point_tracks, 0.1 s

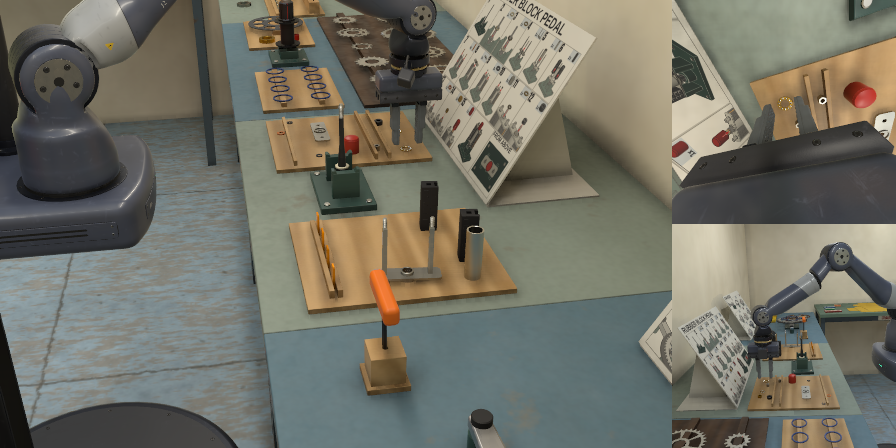R 129 -159 1500, 1 88 47, -99 9 -13, 31. Base. Camera 1456, -2 -88 -47
0: (407.9, 71.1, 1.443)
1: (419.8, 134.3, 1.503)
2: (392.3, 136.4, 1.496)
base: (0.000, 0.000, 0.000)

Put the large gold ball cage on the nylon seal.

0: (407.3, 76.1, 1.448)
1: (419.4, 138.8, 1.508)
2: (392.0, 140.9, 1.501)
